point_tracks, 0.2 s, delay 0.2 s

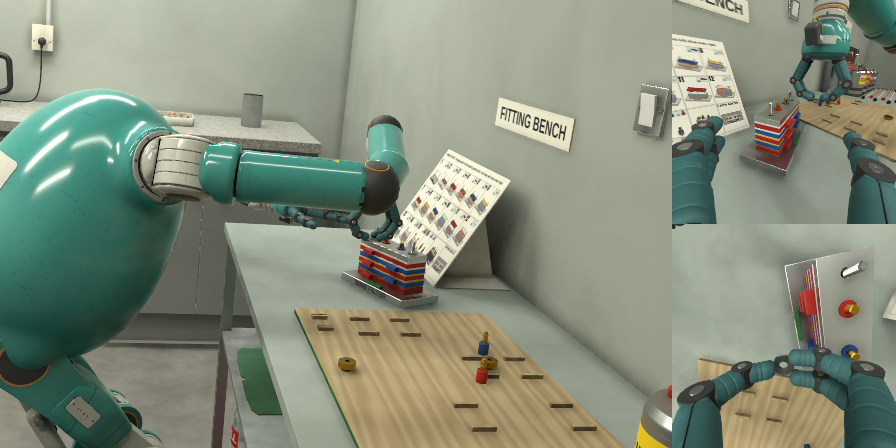R 76 35 1792, -11 97 24, 87 -2 49, 12, tips 0 -17 130, 12 12 131, -12 13 131. L -16 -9 1931, 83 30 -47, -53 15 -83, 126, tips 0 75 145, 12 -74 147, -12 -74 147. Base. Camera 583, 11 -97 -24
0: (377.3, 184.7, 1.764)
1: (364.0, 239.5, 1.784)
2: (376.9, 239.1, 1.800)
3: (0.000, -0.017, 0.130)
4: (0.012, 0.012, 0.131)
5: (-0.012, 0.013, 0.131)
10: (286.5, 203.8, 1.988)
11: (310.4, 223.7, 1.870)
12: (344.5, 214.5, 1.992)
13: (0.000, 0.075, 0.145)
14: (0.012, -0.074, 0.147)
15: (-0.012, -0.074, 0.147)
base: (0.000, 0.000, 0.000)

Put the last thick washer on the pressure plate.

0: (379.3, 179.7, 1.789)
1: (367.0, 233.8, 1.811)
2: (378.2, 233.4, 1.825)
3: (0.000, -0.015, 0.128)
4: (0.012, 0.011, 0.130)
5: (-0.012, 0.011, 0.130)
10: (286.5, 203.8, 1.988)
11: (310.3, 223.7, 1.870)
12: (344.4, 214.5, 1.992)
